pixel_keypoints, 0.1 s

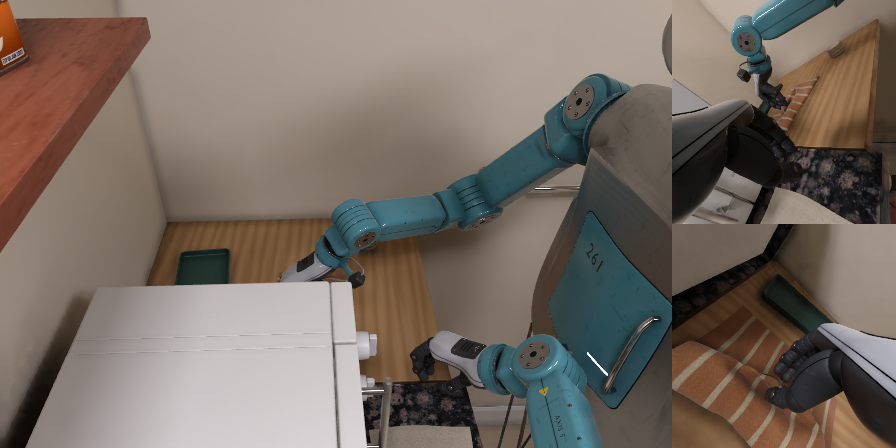R -58 169 1036, 7 80 60, -100 3 8, 20, tips 15 29 125, 21 64 125, 4 65 126. L 159 241 851, -18 67 72, 72 59 -37, 18, tips 15 -31 125, 21 -63 126, 4 -63 125. Base. Camera 1704, 0 -80 -60

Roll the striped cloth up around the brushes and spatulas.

R461562501480632501456632501t500500500i500500500m500500500 L627669500610743499589714501t500500500i500500500m500500500 B500500500
